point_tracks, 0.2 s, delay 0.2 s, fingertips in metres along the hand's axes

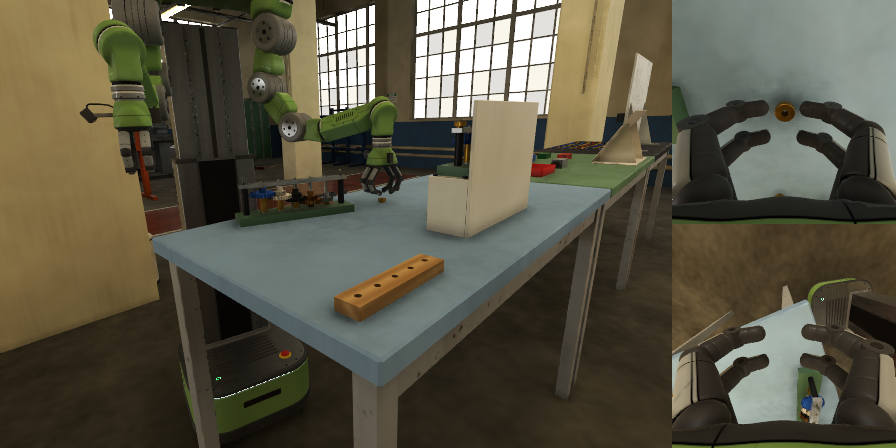R -418 -109 794, 3 96 28, -40 -24 88, 35, tips 18 -26 130, 18 25 131, -18 25 131, -18 -25 131. L 147 -94 1178, 3 96 27, 86 -16 48, 30, tips 18 23 131, 18 -23 130, -18 -23 130, -18 23 130. Base. Camera 1118, -3 -96 -27
0: (131.4, 114.6, 0.761)
1: (140.9, 174.0, 0.770)
2: (142.5, 171.0, 0.819)
3 thumb: (0.018, -0.026, 0.130)
4 index: (0.018, 0.025, 0.131)
5 middle: (-0.018, 0.025, 0.131)
6 ring: (-0.018, -0.025, 0.131)
10: (380.9, 155.6, 1.145)
11: (386.9, 192.6, 1.190)
12: (374.4, 194.5, 1.166)
13 thumb: (0.018, 0.023, 0.131)
14 index: (0.018, -0.023, 0.130)
15 middle: (-0.018, -0.023, 0.130)
16 ring: (-0.018, 0.023, 0.130)
base: (0.000, 0.000, 0.000)

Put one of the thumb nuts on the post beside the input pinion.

0: (131.4, 114.5, 0.761)
1: (140.8, 173.9, 0.770)
2: (142.5, 171.0, 0.819)
4 index: (0.018, 0.025, 0.130)
5 middle: (-0.018, 0.026, 0.131)
10: (381.2, 160.0, 1.148)
11: (386.7, 196.8, 1.192)
12: (375.3, 198.7, 1.169)
13 thumb: (0.018, 0.020, 0.130)
14 index: (0.018, -0.020, 0.129)
15 middle: (-0.018, -0.020, 0.129)
16 ring: (-0.018, 0.020, 0.129)
